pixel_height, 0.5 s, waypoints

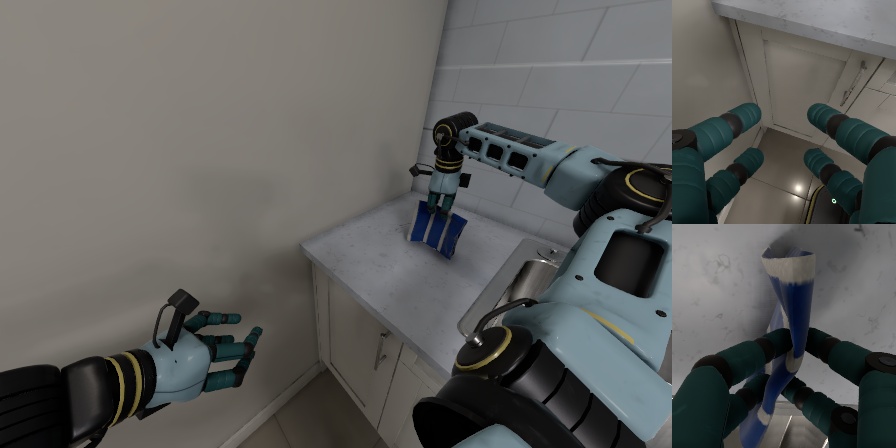R 289 314 543, 14 98 12, 55 -18 82, 1, tips 18 0 129, 19 17 130, -19 2 129, -19 -15 130. L -152 343 198, 39 62 68, 87 0 -49, 30, tips 19 23 131, 19 -23 131, -19 -23 131, -19 23 131. Camera 453, 0 55 84, 100 0 0

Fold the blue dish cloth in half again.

R417235099529500467499t500503498i500494498m500493496r500508497 L238337111500500501500i500500500m500499500r500500500
